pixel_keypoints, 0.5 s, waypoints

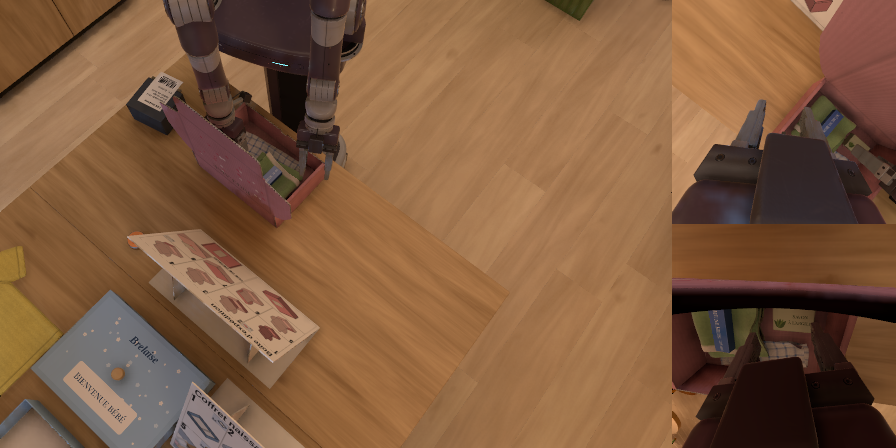R -286 -199 1440, 1 54 84, -89 -38 26, 73. L -52 -130 1302, -10 78 62, -99 -15 2, 50. Base. Camera 1355, 4 -37 -93

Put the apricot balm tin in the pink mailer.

R391337505414392501386387495 L482356500464417500492423500 B500499500
